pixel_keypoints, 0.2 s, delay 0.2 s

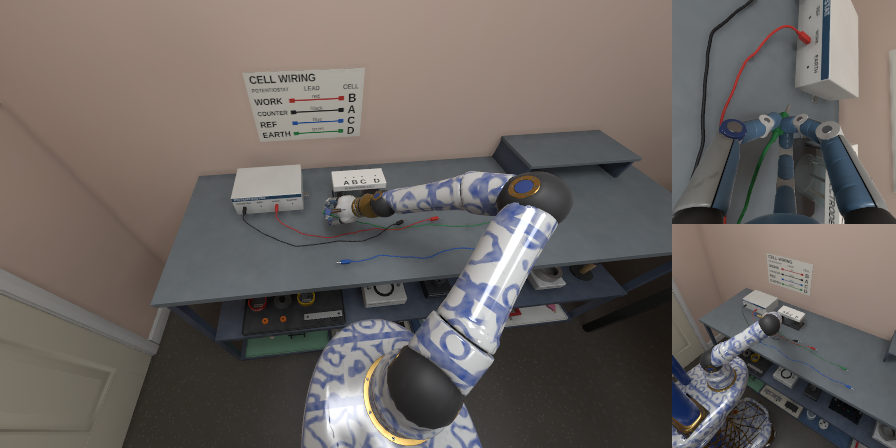R -27 -41 863, -63 5 78, 26 -93 28, 4, tips 0 -12 146, 3 2 142, -10 9 147. Base. Camera 726, 0 -64 -77

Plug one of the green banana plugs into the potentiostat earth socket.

R484484468473481496475476490t500516491i490494493m519485486 B500500500
